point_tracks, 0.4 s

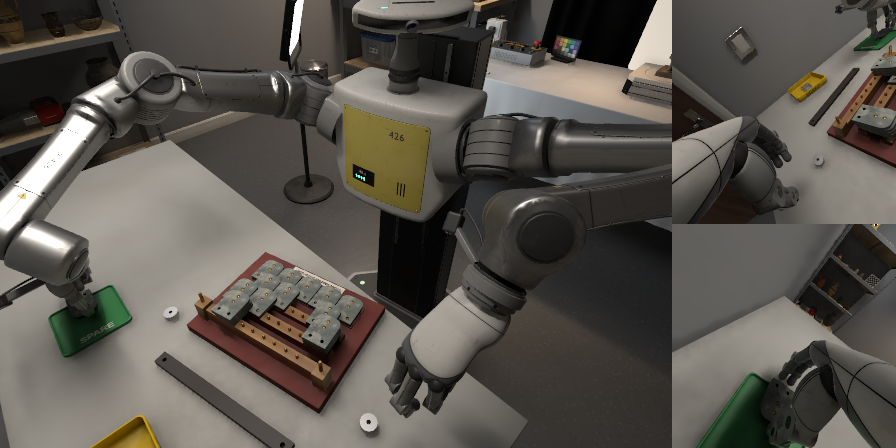R -493 145 736, -1 74 68, -67 -50 54, 60, tips 12 12 134, 26 88 135, 7 89 136, -11 43 71. L 109 199 477, 3 77 64, 79 -42 45, 35, tips 14 -25 134, 25 -76 135, 7 -77 135, -11 -43 71. Base. Camera 589, -4 -77 -64
0: (47.4, 256.4, 0.654)
1: (85.4, 311.6, 0.714)
2: (72.3, 286.1, 0.757)
3: (0.012, 0.012, 0.134)
4: (0.026, 0.088, 0.135)
5: (0.007, 0.089, 0.136)
6: (-0.011, 0.043, 0.071)
10: (435.2, 325.0, 0.400)
11: (437.1, 369.0, 0.490)
12: (406.6, 395.8, 0.465)
13: (0.014, -0.025, 0.134)
14: (0.025, -0.076, 0.135)
15: (0.007, -0.077, 0.135)
16: (-0.011, -0.043, 0.071)
base: (0.000, 0.000, 0.000)

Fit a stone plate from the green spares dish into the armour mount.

0: (45.3, 244.2, 0.641)
1: (79.4, 304.0, 0.697)
2: (77.6, 274.1, 0.749)
6: (-0.011, 0.044, 0.071)
10: (435.5, 324.8, 0.400)
11: (437.4, 368.7, 0.490)
12: (406.7, 395.8, 0.465)
13: (0.015, -0.025, 0.134)
